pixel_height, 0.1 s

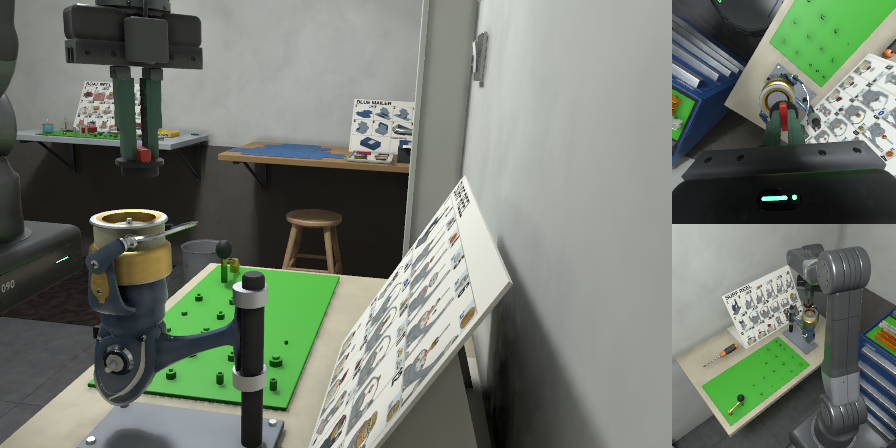R -184 70 539, 0 100 0, 82 0 57, 9. Base. Camera 373, 1 25 97, 100 -5 0

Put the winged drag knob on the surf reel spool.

R128168283500497500497 B500500500
